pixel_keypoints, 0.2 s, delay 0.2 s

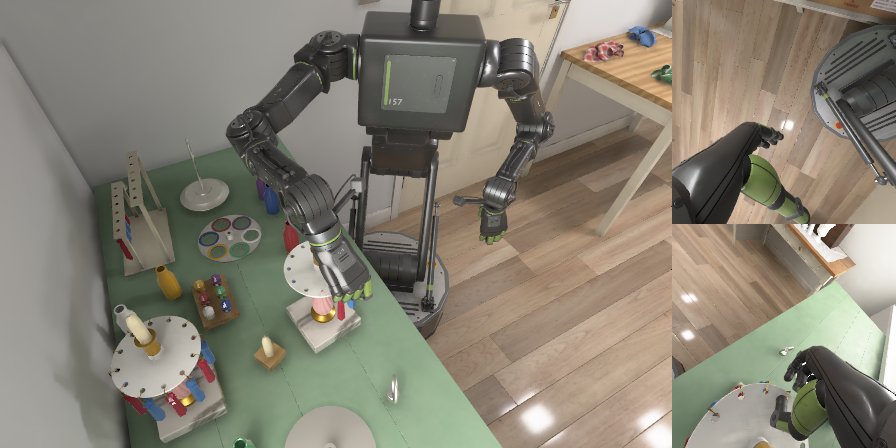R 19 121 789, -11 52 85, 68 66 -32, 11, tips 17 28 106, 18 65 107, 6 43 74, -10 40 66, -21 39 59. L 467 -9 1283, 18 -13 98, -12 -99 -11, 96, tips 15 12 123, 21 -106 124, 4 -106 125, -13 -107 122, -28 -104 102. Base. Camera 1630, -1 -69 -73

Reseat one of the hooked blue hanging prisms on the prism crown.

R528530519507569508520582514i500500500m500500500r500500500l501500499 B500500500
